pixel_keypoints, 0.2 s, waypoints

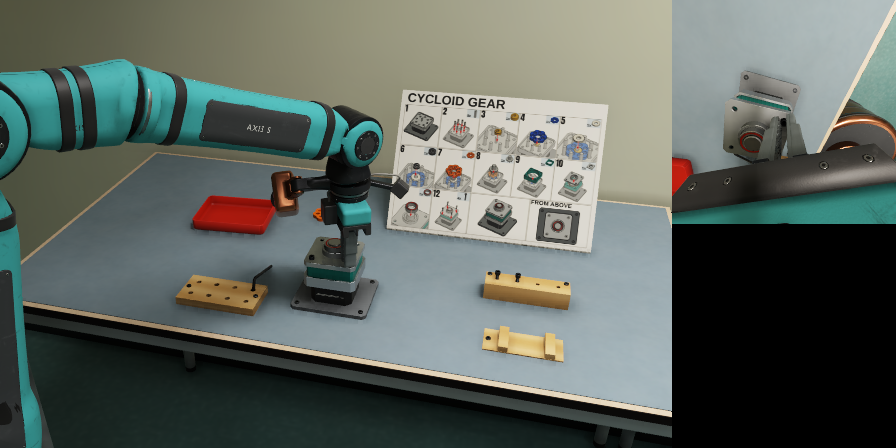R 22 57 1196, 0 87 50, 23 48 -85, 9. Camera 749, -1 -87 -49

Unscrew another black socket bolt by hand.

R512456501510545497515553504
